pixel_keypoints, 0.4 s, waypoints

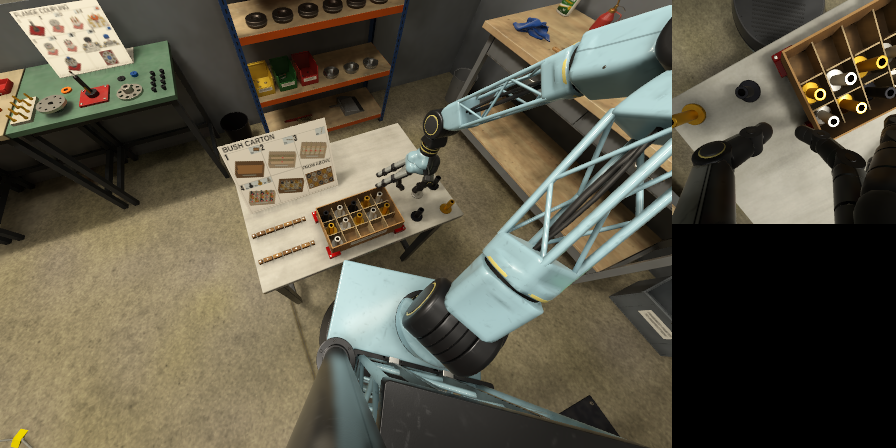R 292 -147 893, -8 55 83, -99 -17 1, 29, tips 0 -28 176, 30 125 157, 0 25 178, -30 125 157. Base. Head 13 65. Camera 887, 0 -43 -90

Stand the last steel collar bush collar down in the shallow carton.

R602403549594432553584431552t500500500i500500500m500500500r500500500 B500500500
